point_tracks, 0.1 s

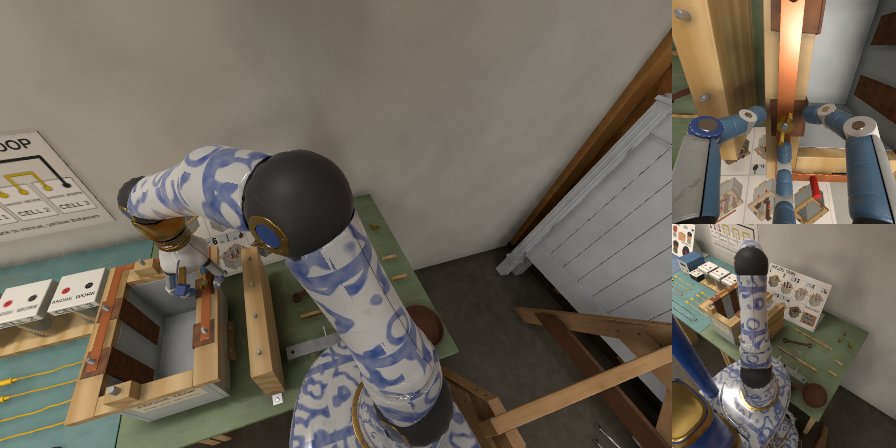R -299 129 620, 0 67 74, -98 -13 12, 44, tips 0 -30 147, 26 15 146, -26 15 147. Base. Camera 773, 0 -67 -74
0: (180.9, 248.4, 0.531)
1: (216.3, 282.3, 0.616)
2: (190.0, 277.9, 0.624)
3: (0.000, -0.030, 0.147)
4: (0.026, 0.015, 0.146)
5: (-0.026, 0.015, 0.147)
base: (0.000, 0.000, 0.000)

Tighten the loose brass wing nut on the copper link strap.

0: (181.0, 248.4, 0.531)
1: (217.8, 276.0, 0.627)
2: (188.0, 284.3, 0.613)
